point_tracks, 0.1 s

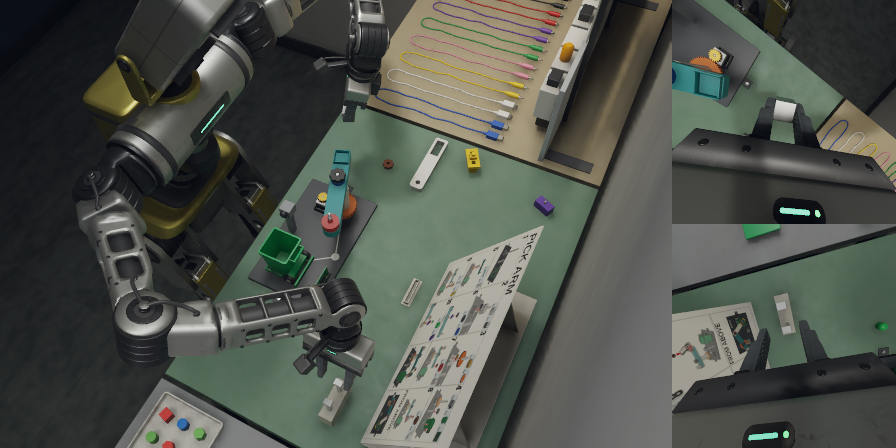R -1 268 1129, -5 71 71, -88 -37 30, 42. L 28 -247 1398, -18 49 85, 10 -85 51, 25. Base. Camera 1231, -7 -53 -85
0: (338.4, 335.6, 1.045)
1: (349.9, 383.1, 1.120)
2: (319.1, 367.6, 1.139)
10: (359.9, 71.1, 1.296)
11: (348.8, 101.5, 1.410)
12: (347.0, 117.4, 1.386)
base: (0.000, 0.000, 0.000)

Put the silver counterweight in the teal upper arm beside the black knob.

0: (338.2, 335.6, 1.044)
1: (349.7, 383.1, 1.120)
2: (318.9, 367.6, 1.138)
10: (356.6, 84.8, 1.260)
11: (344.8, 119.6, 1.367)
12: (343.8, 127.0, 1.356)
